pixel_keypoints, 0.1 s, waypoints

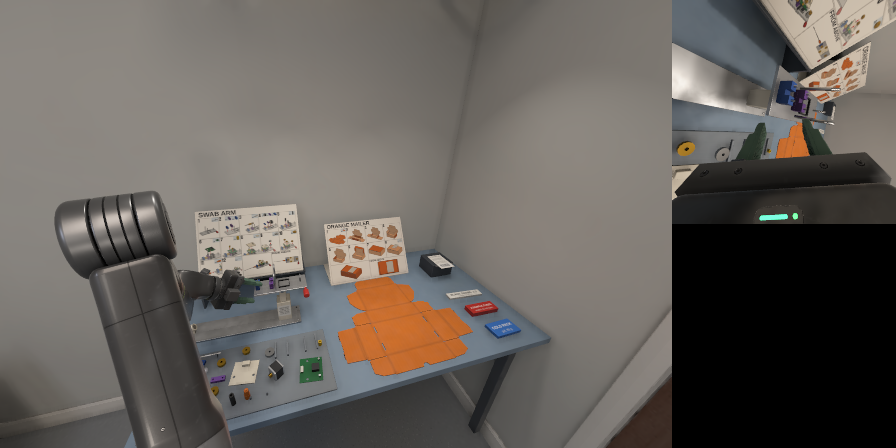R -281 233 768, 59 31 75, 42 -91 5, 51. Camera 707, 0 -92 -40

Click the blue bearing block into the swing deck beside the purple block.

R382608498414616510420587502
